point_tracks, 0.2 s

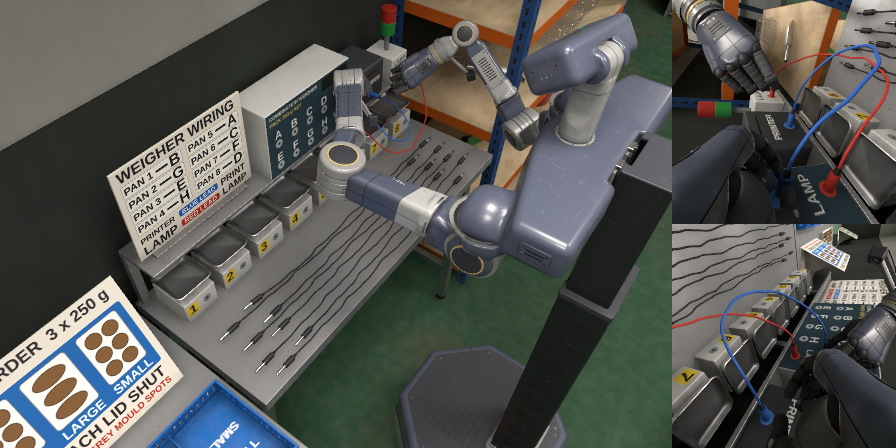R 174 -390 1662, -51 12 85, -61 65 -46, 9, tips 18 30 106, 18 64 108, 6 43 74, -10 40 66, -21 39 60. L 26 -334 1591, -44 19 88, -70 53 -47, 3, tips 19 -34 107, 18 -58 107, 7 -45 63, -10 -43 55, -22 -42 51. Base. Camera 1236, -1 -68 -74
0: (423.2, 71.3, 1.560)
1: (398.9, 82.9, 1.668)
2: (393.3, 88.3, 1.655)
3: (0.018, 0.030, 0.106)
4: (0.018, 0.064, 0.108)
5: (0.006, 0.043, 0.074)
6: (-0.010, 0.040, 0.066)
7: (-0.021, 0.039, 0.060)
10: (366.4, 82.7, 1.486)
11: (341.7, 102.1, 1.586)
12: (347.6, 98.4, 1.597)
13: (0.019, -0.034, 0.107)
14: (0.018, -0.058, 0.107)
15: (0.007, -0.045, 0.063)
16: (-0.010, -0.043, 0.055)
17: (-0.022, -0.042, 0.051)
base: (0.000, 0.000, 0.000)

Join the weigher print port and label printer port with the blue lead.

0: (423.2, 71.3, 1.560)
1: (398.9, 82.9, 1.669)
2: (393.3, 88.3, 1.656)
4: (0.018, 0.063, 0.107)
5: (0.006, 0.044, 0.074)
7: (-0.022, 0.039, 0.060)
10: (365.2, 82.2, 1.488)
11: (341.0, 101.3, 1.588)
12: (346.1, 98.1, 1.598)
13: (0.019, -0.049, 0.099)
14: (0.021, -0.044, 0.099)
15: (0.007, -0.046, 0.063)
16: (-0.011, -0.043, 0.056)
17: (-0.021, -0.042, 0.051)
base: (0.000, 0.000, 0.001)
